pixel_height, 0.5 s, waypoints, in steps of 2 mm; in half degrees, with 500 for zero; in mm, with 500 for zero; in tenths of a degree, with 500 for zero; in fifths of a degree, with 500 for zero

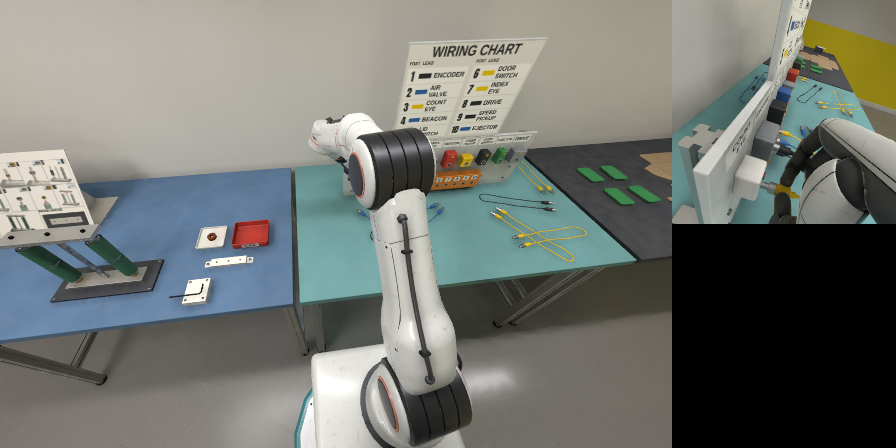R 101 602 759, -1 95 33, 100 0 3, 1, tips 24 50 155, 26 80 157, 9 64 89, -15 61 79, -32 59 72. Base. Head -8 49. Camera 1594, 0 75 66, 100 0 0

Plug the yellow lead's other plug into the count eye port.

R360179495500500500499t501505498i501496498m500499501r501501500l501500501 B500500500 E501500
